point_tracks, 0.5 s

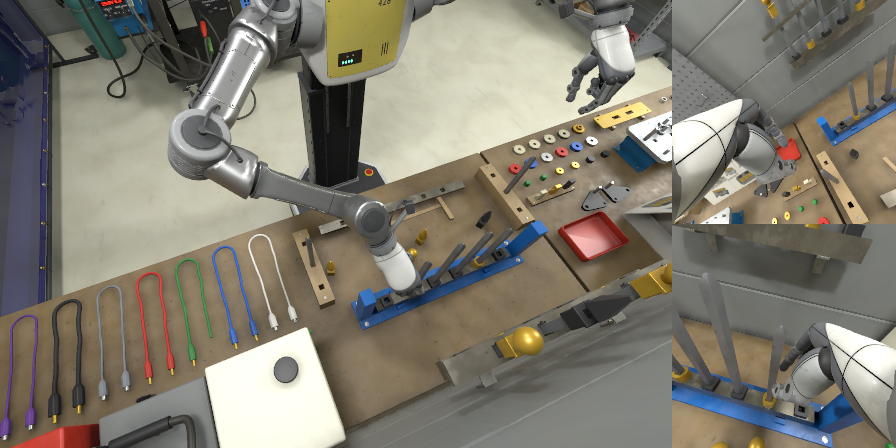R 189 132 792, 40 32 86, 30 84 -45, 12, tips 15 31 134, 17 70 135, 7 47 76, -11 43 71. L 540 -271 739, 0 47 88, -38 -82 44, 12, tips 15 -31 134, 17 -70 135, 7 -47 80, -11 -43 72. Base. Camera 1727, 0 -47 -88
0: (402.5, 268.5, 0.689)
1: (411.3, 272.4, 0.799)
2: (416.7, 284.6, 0.785)
3: (0.015, 0.031, 0.134)
4: (0.017, 0.070, 0.135)
5: (0.007, 0.047, 0.076)
6: (-0.011, 0.043, 0.071)
10: (617.8, 51.3, 0.633)
11: (572.3, 96.7, 0.746)
12: (582.2, 106.0, 0.732)
13: (0.015, -0.031, 0.134)
14: (0.017, -0.070, 0.135)
15: (0.007, -0.047, 0.080)
16: (-0.011, -0.043, 0.072)
base: (0.000, 0.000, 0.000)

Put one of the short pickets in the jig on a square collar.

0: (362.2, 260.8, 0.653)
1: (374.7, 266.2, 0.765)
2: (380.5, 280.5, 0.749)
3: (0.015, 0.028, 0.134)
4: (0.017, 0.073, 0.135)
5: (0.007, 0.047, 0.080)
10: (617.3, 51.1, 0.633)
11: (572.0, 96.6, 0.745)
12: (581.7, 105.7, 0.732)
16: (-0.011, -0.043, 0.071)
